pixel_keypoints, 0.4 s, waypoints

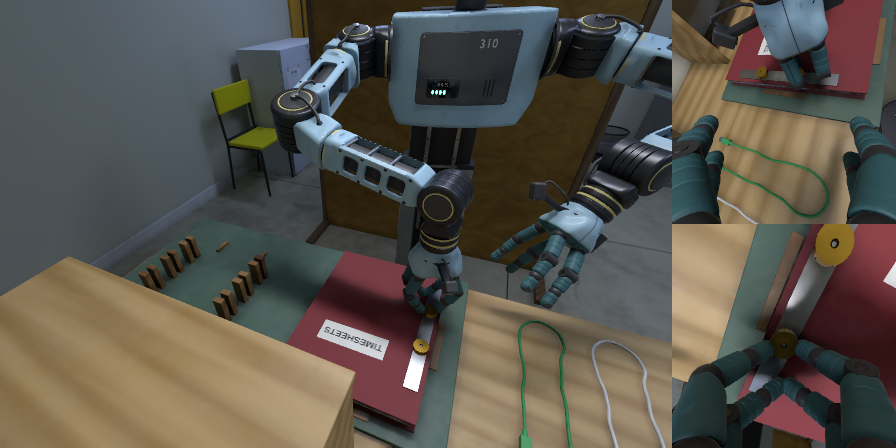R 171 140 599, 4 82 58, -100 4 1, 16, tips 19 -16 130, 19 16 131, -19 4 127, -19 -5 127. L 300 82 521, -61 75 26, 14 -23 96, 112, tips 18 66 131, 19 -66 131, -19 -67 131, -19 66 131. Base. Camera 519, -5 -82 -57

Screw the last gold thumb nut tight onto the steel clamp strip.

R603537496600614490587609501t500528485i500459472m500471477r500529478 L741491500667553500701599500t500500500i500500500m500500500r500500500 B500500500
